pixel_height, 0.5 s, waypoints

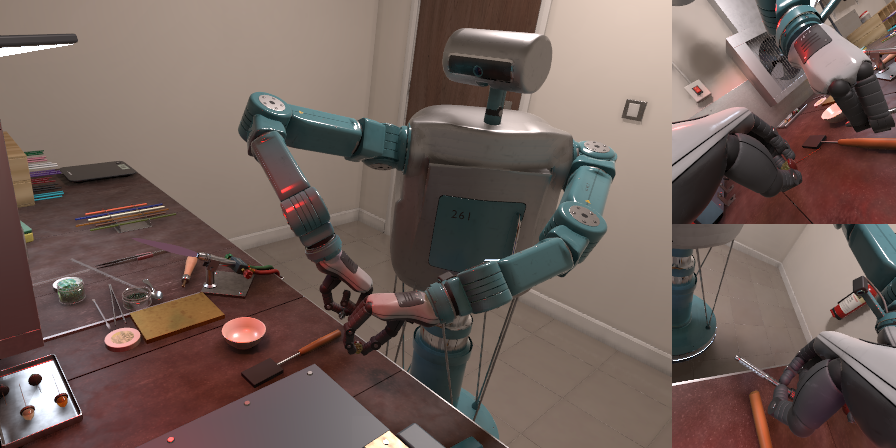R 50 513 778, -12 99 2, 98 13 -17, 0, tips 18 37 107, 19 53 108, 7 44 63. L 72 490 665, -48 88 2, 87 46 18, 12, tips 15 -32 124, 21 -60 125, 4 -58 125. Camera 569, 3 39 92, 100 -7 0

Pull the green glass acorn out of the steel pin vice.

R313307068498567496501t500505498i501494495m500500500 L357345071504487492488t501491497i500506498m500503499
